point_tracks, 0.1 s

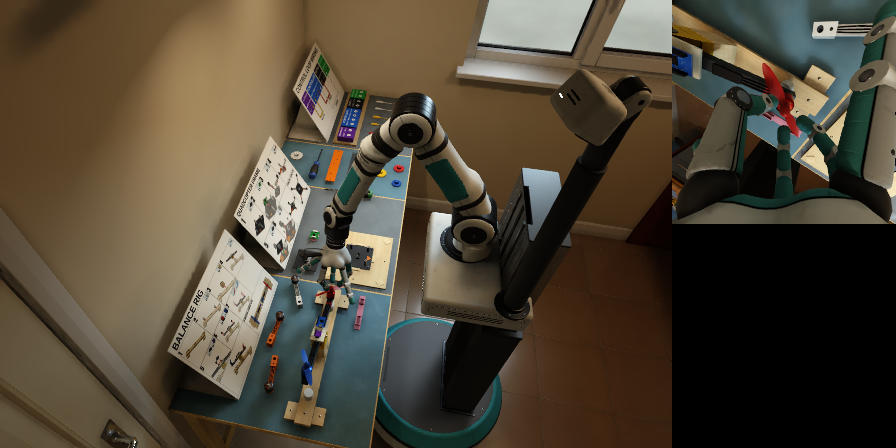R -13 193 1482, -8 87 49, 63 -34 70, 33, tips 0 -25 146, 112 -36 130, 14 20 146, -14 19 147, -109 -35 133. Base. Camera 1378, 1 -65 -76
0: (333.7, 251.6, 1.423)
1: (325.5, 286.4, 1.464)
2: (336.0, 279.4, 1.501)
3: (0.000, -0.025, 0.146)
4: (0.112, -0.036, 0.130)
5: (0.014, 0.020, 0.146)
6: (-0.014, 0.019, 0.147)
7: (-0.109, -0.035, 0.133)
base: (0.000, 0.000, 0.000)

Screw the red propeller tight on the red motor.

0: (333.7, 251.7, 1.423)
1: (328.7, 287.7, 1.460)
2: (333.1, 278.2, 1.505)
4: (0.113, -0.036, 0.129)
5: (0.014, 0.019, 0.147)
6: (-0.015, 0.021, 0.146)
7: (-0.111, -0.036, 0.131)
